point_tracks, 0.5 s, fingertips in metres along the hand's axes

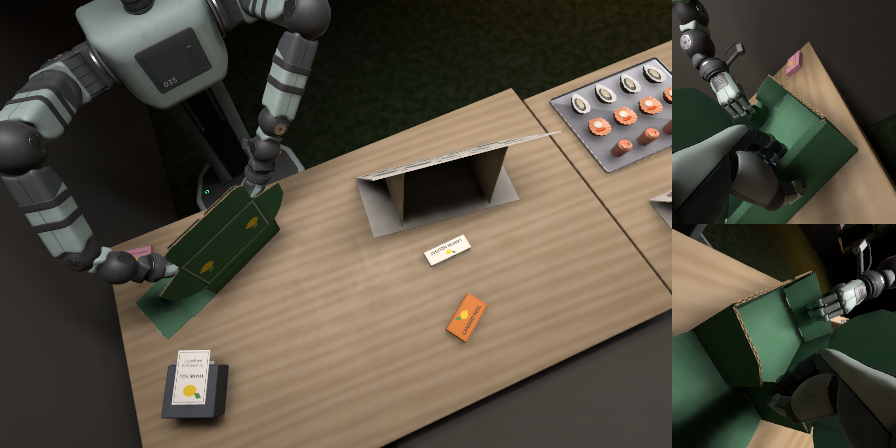R -355 129 934, 22 59 77, 73 -63 27, 0, tips 13 33 104, 17 43 104, 4 43 105, -10 44 102. L -232 -49 996, 4 39 92, 65 -71 27, 23, tips 13 -23 104, 18 -58 104, 4 -59 104, -10 -62 102. Base. Camera 1732, -6 -36 -93
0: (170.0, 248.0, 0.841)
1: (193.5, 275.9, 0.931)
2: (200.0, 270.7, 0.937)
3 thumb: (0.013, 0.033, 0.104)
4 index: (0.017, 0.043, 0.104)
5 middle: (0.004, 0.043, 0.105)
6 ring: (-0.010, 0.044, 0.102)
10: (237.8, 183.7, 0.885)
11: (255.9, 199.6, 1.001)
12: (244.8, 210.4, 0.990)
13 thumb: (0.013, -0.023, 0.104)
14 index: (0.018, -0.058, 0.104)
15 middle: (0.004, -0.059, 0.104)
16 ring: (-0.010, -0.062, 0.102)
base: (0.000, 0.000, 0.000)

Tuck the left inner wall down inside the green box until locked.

0: (170.1, 247.9, 0.842)
1: (193.6, 275.8, 0.932)
2: (200.1, 270.6, 0.937)
3 thumb: (0.013, 0.048, 0.098)
4 index: (0.017, 0.035, 0.101)
5 middle: (0.004, 0.039, 0.102)
6 ring: (-0.010, 0.042, 0.101)
10: (238.6, 183.0, 0.886)
11: (253.9, 201.6, 1.000)
12: (248.6, 206.8, 0.994)
13 thumb: (0.014, -0.039, 0.099)
14 index: (0.018, -0.048, 0.102)
15 middle: (0.004, -0.055, 0.104)
16 ring: (-0.010, -0.060, 0.102)
